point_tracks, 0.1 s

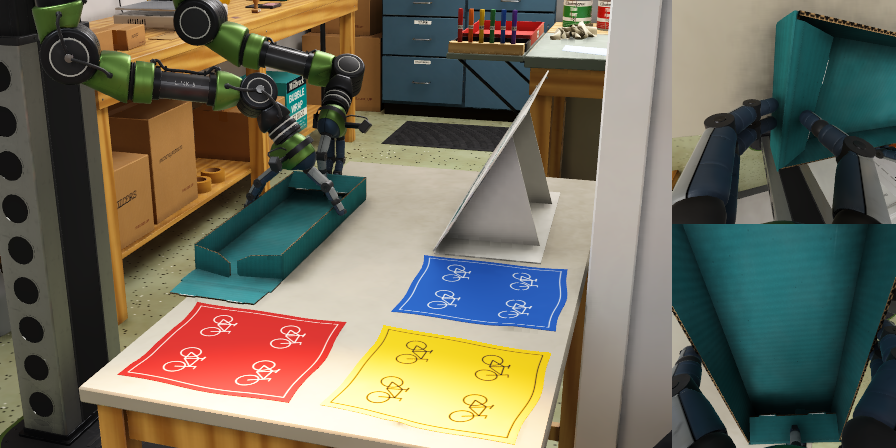R -81 -27 1830, 2 94 34, -95 -9 31, 126, tips 0 -96 132, 12 93 134, -12 93 134. L -18 -101 2005, -9 99 6, -32 3 -95, 23, tips 0 26 145, 12 -14 146, -12 -15 147. Base. Camera 621, -1 -94 -34
0: (291.8, 149.8, 1.790)
1: (329.0, 212.7, 1.807)
2: (259.4, 206.0, 1.853)
3: (0.000, -0.096, 0.132)
4: (0.012, 0.093, 0.134)
5: (-0.012, 0.093, 0.134)
10: (331.4, 119.7, 1.998)
11: (323.2, 175.6, 1.985)
12: (329.8, 176.0, 2.026)
13: (0.000, 0.026, 0.145)
14: (0.012, -0.014, 0.146)
15: (-0.012, -0.015, 0.147)
base: (0.000, 0.000, 0.000)

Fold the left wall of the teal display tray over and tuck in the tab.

0: (292.3, 150.7, 1.790)
1: (329.4, 213.6, 1.808)
2: (259.7, 206.7, 1.853)
3: (0.000, -0.092, 0.134)
4: (0.012, 0.090, 0.136)
5: (-0.012, 0.089, 0.137)
10: (330.1, 122.8, 1.990)
11: (323.7, 179.8, 1.987)
12: (330.2, 178.3, 2.026)
13: (0.000, 0.025, 0.145)
15: (-0.012, -0.015, 0.146)
